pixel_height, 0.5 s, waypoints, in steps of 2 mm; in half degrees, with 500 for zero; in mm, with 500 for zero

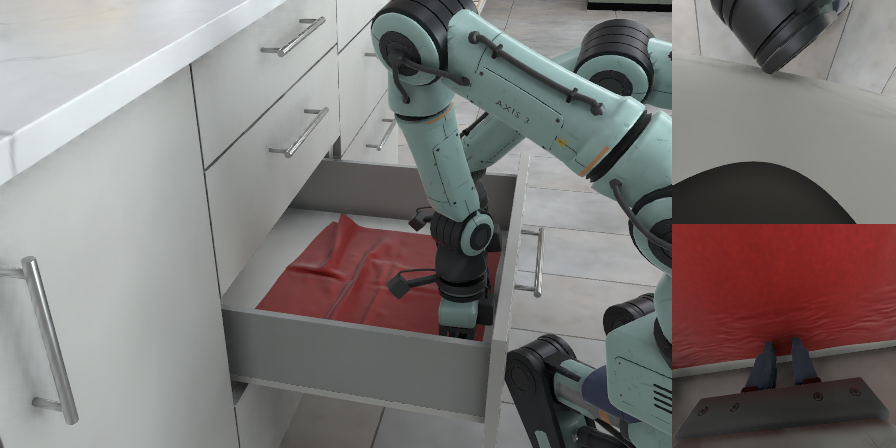R 222 695 1024, 20 98 -6, 27 0 96, 25. L 161 697 844, 4 100 -1, -27 0 -96, 2. Camera 1075, -1 48 88, 100 3 0

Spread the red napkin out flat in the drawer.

R479291188500500500500 L456366187501500504530
